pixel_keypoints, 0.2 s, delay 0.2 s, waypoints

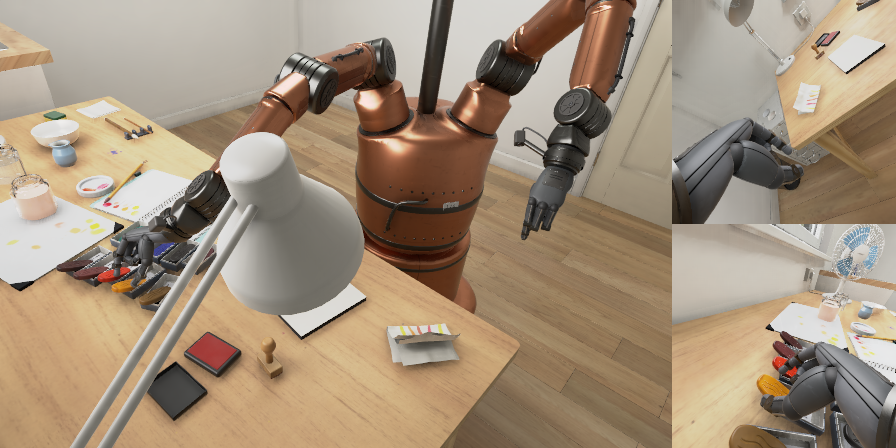R -371 92 800, -36 93 2, -84 -34 42, 21, tips 13 16 104, 13 63 105, 5 37 63, -8 34 56. L 337 10 795, -12 83 54, 48 -43 76, 9, tips 12 -24 105, 13 -55 106, 5 -36 62, -8 -34 55. Camera 594, 3 -81 -58

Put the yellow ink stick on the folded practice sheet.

R314484500298583501284572498t500500500i500500500m500500500r500500499 L714416501690501503687513498t500500500i500501499m501500500r500500500
